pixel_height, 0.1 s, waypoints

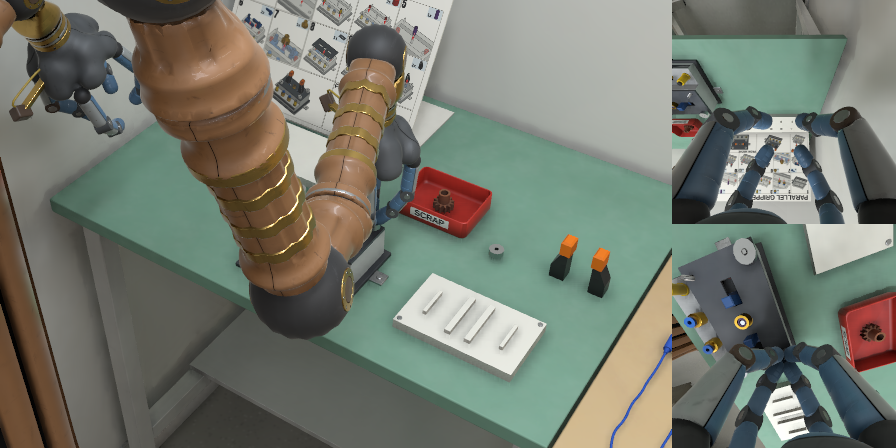R 57 1010 1179, 0 100 3, 99 0 -13, 7, tips 0 -14 179, 15 -1 179, -1 12 178, -12 -1 178. L -334 881 1280, 26 88 39, -94 33 -12, 50, tips 0 35 179, 35 0 179, 0 -35 179, -34 0 179. Base. Camera 1102, 0 66 75, 100 0 0

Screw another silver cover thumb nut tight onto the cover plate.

R370218082499509500518t500501499i499501499m487518507r485498506 L111102221500499500499t500500499i500500500m500500500r500500500 B500500500
